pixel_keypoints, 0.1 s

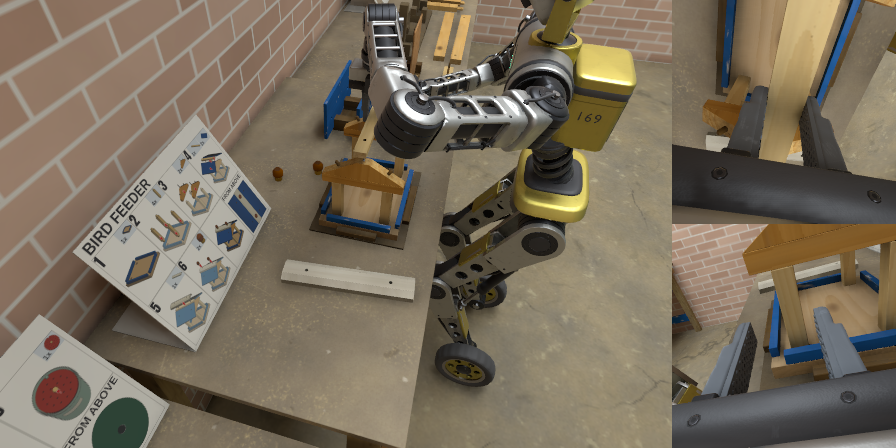R 203 -259 1197, -28 70 -66, -96 -20 20, 48. L 86 -243 973, 0 69 72, 96 19 -19, 27. Base. Camera 794, 0 -69 -72

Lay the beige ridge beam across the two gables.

R578327500 L540266503542342506533340500 B500500500
